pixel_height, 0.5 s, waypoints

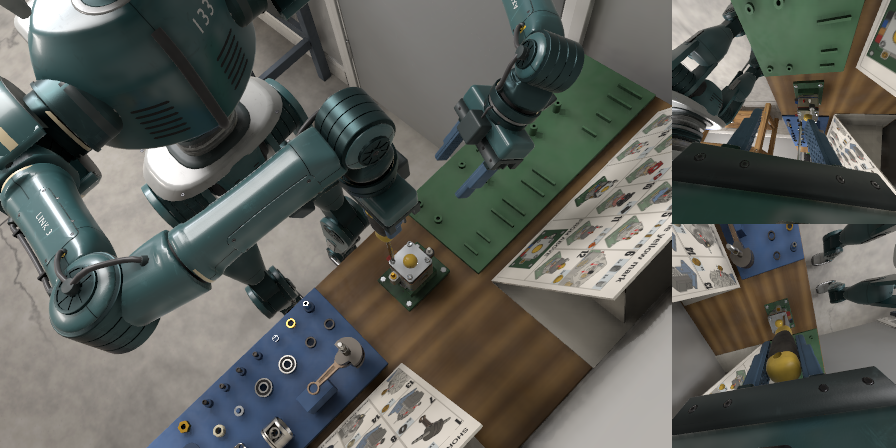R -72 649 299, 0 100 0, -63 0 77, 33. L 28 728 400, -55 81 -20, 35 0 -94, 60. Base. Camera 888, -18 89 41, 98 20 0

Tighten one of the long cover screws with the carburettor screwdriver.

R378216239500373500467 L454171160 B500500500
